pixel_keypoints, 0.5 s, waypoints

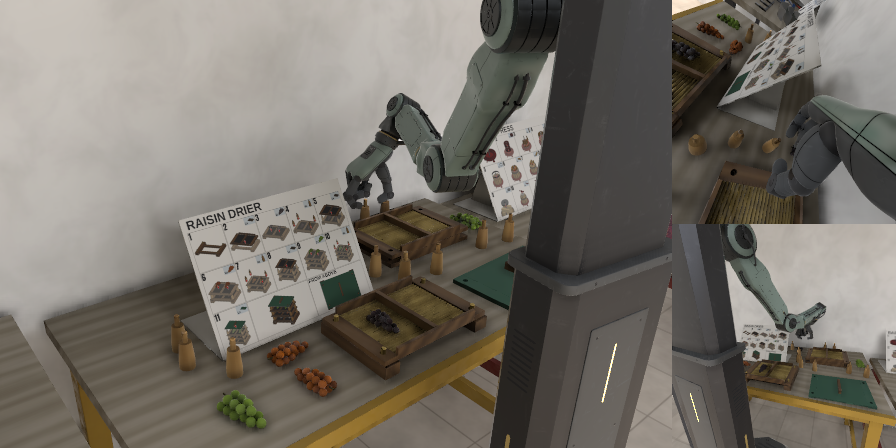R 89 -47 1627, 8 90 43, -90 25 -35, 27, tips 22 24 128, 22 88 130, 8 52 89, -13 48 79. Base. Camera 782, 1 -91 -41

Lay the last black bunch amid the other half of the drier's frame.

R530408500541468500524475499i500500500m500500500r500500500 B585500500
